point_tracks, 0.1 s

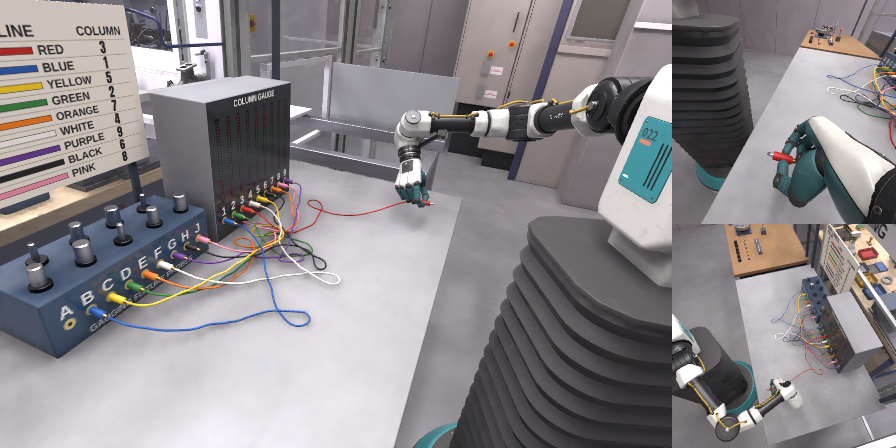R 251 -50 1068, 38 89 24, -44 40 -80, 2, tips 18 34 106, 19 57 108, 6 45 63, -10 42 56, -22 42 51. Base. Camera 515, 8 -87 -48
0: (409.5, 166.1, 1.039)
1: (424.5, 204.1, 1.076)
2: (422.5, 206.9, 1.059)
3: (0.018, 0.034, 0.106)
4: (0.019, 0.057, 0.108)
5: (0.006, 0.045, 0.063)
6: (-0.010, 0.042, 0.056)
7: (-0.022, 0.042, 0.051)
base: (0.000, 0.000, 0.000)

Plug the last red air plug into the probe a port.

0: (403.9, 160.0, 1.050)
1: (418.5, 199.1, 1.079)
2: (415.6, 201.3, 1.064)
3: (0.018, 0.038, 0.103)
4: (0.020, 0.052, 0.105)
6: (-0.011, 0.042, 0.056)
7: (-0.021, 0.042, 0.051)
